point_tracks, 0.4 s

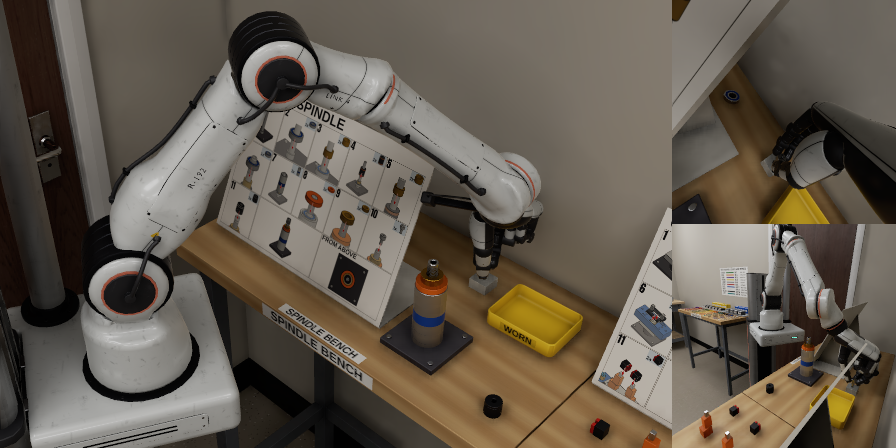R 259 66 1631, -1 79 62, 27 -59 76, 7, tips 22 49 176, 34 77 178, 9 78 178, -14 61 79, -31 59 72. Base. Camera 1078, 1 -80 -60
0: (491.8, 206.0, 1.557)
1: (482.9, 265.9, 1.621)
2: (485.2, 256.1, 1.641)
3: (0.022, 0.049, 0.176)
4: (0.034, 0.077, 0.178)
5: (0.009, 0.078, 0.178)
6: (-0.014, 0.061, 0.079)
7: (-0.031, 0.059, 0.072)
base: (0.000, 0.000, 0.000)

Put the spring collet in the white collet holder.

0: (491.4, 209.7, 1.562)
1: (483.1, 268.0, 1.628)
2: (484.7, 260.8, 1.644)
3: (0.021, 0.061, 0.173)
4: (0.032, 0.071, 0.176)
5: (0.009, 0.073, 0.175)
6: (-0.014, 0.062, 0.079)
7: (-0.030, 0.059, 0.072)
